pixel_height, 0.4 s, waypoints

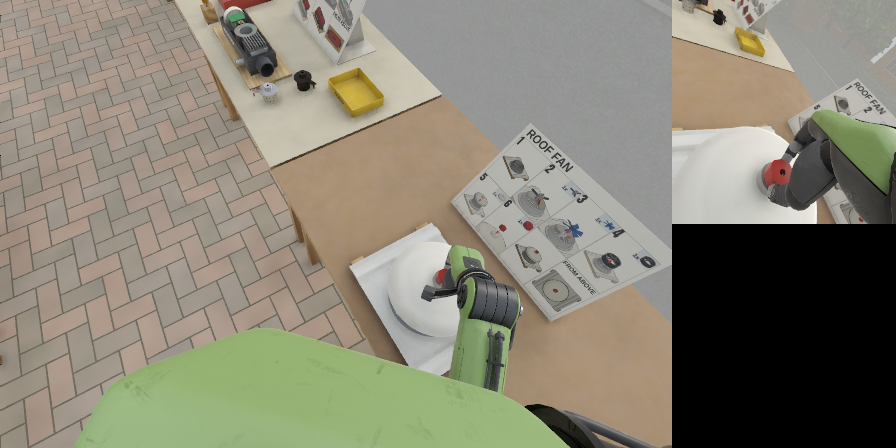R 240 680 222, 0 100 0, 27 0 96, 17, tips 16 26 124, 14 70 125, 6 45 69, -10 41 62. Base. Camera 878, 0 89 46, 100 0 0

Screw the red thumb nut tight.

R446276198500500500505t489498500i511503500m500500499r500500500 B500500500
